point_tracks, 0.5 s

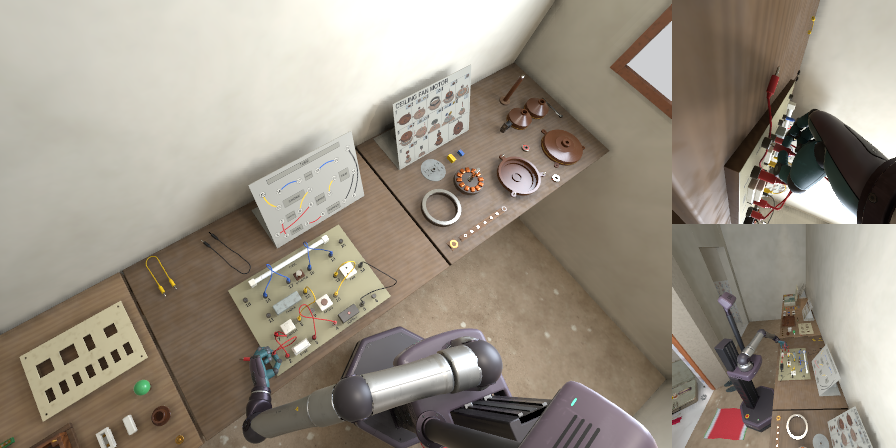R -198 416 1191, 55 -42 72, -75 -63 20, 0, tips 18 36 106, 19 56 108, 7 45 63, -10 43 56, -22 42 51. Base. Camera 1323, 9 -40 -91
0: (248.3, 376.7, 1.104)
1: (276.8, 352.2, 1.189)
2: (272.4, 347.9, 1.193)
3: (0.018, 0.036, 0.106)
4: (0.019, 0.056, 0.108)
5: (0.007, 0.045, 0.063)
6: (-0.010, 0.043, 0.056)
7: (-0.022, 0.042, 0.051)
base: (0.000, 0.000, 0.000)

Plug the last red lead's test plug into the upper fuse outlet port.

0: (248.8, 376.4, 1.112)
1: (277.1, 352.1, 1.196)
2: (272.8, 347.8, 1.200)
3: (0.021, 0.054, 0.095)
4: (0.023, 0.038, 0.095)
7: (-0.021, 0.042, 0.051)
